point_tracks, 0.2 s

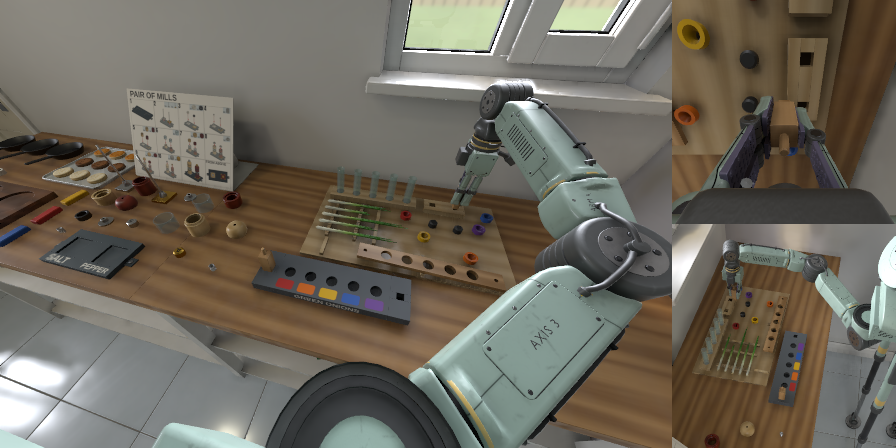R 352 -80 651, 1 70 71, 24 -69 68, 23. Base. Camera 501, 0 -71 -71
0: (477.7, 156.0, 0.566)
1: (460.5, 199.3, 0.637)
2: (458.6, 190.1, 0.666)
base: (0.000, 0.000, 0.000)

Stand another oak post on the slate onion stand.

0: (472.1, 165.0, 0.533)
1: (453.7, 207.1, 0.610)
2: (452.9, 202.2, 0.624)
